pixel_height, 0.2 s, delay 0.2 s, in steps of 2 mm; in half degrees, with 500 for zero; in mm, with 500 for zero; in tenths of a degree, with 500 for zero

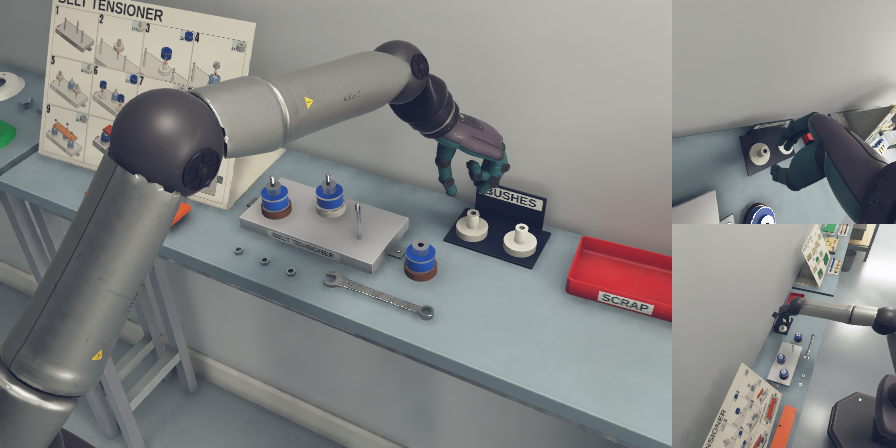R 152 655 861, -2 100 0, 97 2 24, 29, tips 15 24 124, 24 68 125, 7 68 125, -10 40 66, -22 39 59. Base. Camera 1641, -4 64 77, 100 6 0

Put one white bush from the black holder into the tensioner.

R473196476500519498501t500500500i500502500m500502500r500500500l500500500 B500500500
